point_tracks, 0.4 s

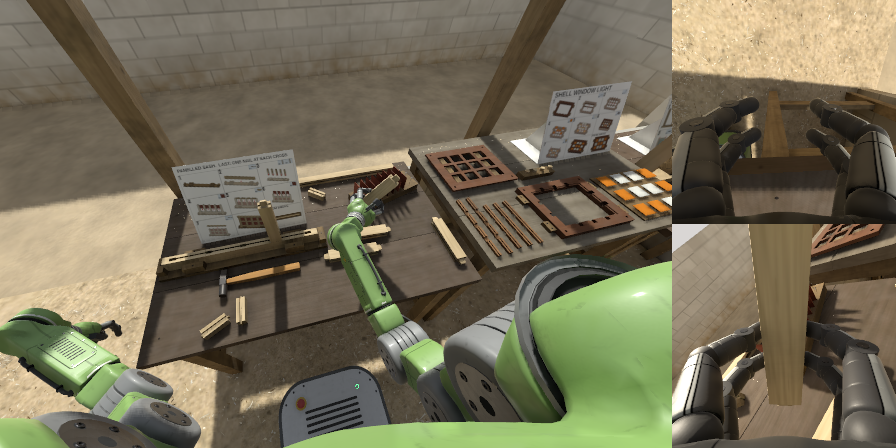R 124 -90 851, 41 -51 76, 70 71 10, 32, tips 19 -23 146, 18 25 146, -18 25 146, -18 -23 146. L -677 366 704, -14 55 82, -25 -82 51, 50, tips 18 33 147, 18 -33 146, -18 -33 146, -18 33 147. Base. Head -14 53. Camera 1539, 0 -61 -80
0: (358.6, 214.0, 0.759)
1: (364.6, 192.7, 0.848)
2: (374.6, 203.2, 0.853)
3: (0.019, -0.023, 0.146)
4: (0.018, 0.025, 0.146)
5: (-0.018, 0.025, 0.146)
6: (-0.018, -0.023, 0.146)
10: (76.1, 340.1, 0.605)
11: (109.7, 333.6, 0.722)
12: (103.8, 359.3, 0.686)
13: (0.018, 0.033, 0.147)
14: (0.018, -0.033, 0.146)
15: (-0.018, -0.033, 0.146)
16: (-0.018, 0.033, 0.147)
base: (0.000, 0.000, 0.000)
head: (-0.247, 0.919)

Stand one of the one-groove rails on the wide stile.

0: (334.4, 223.3, 0.743)
1: (333.2, 196.7, 0.822)
2: (343.4, 200.0, 0.828)
3: (0.019, 0.009, 0.129)
4: (0.018, -0.021, 0.120)
5: (-0.018, -0.020, 0.121)
6: (-0.018, 0.020, 0.121)
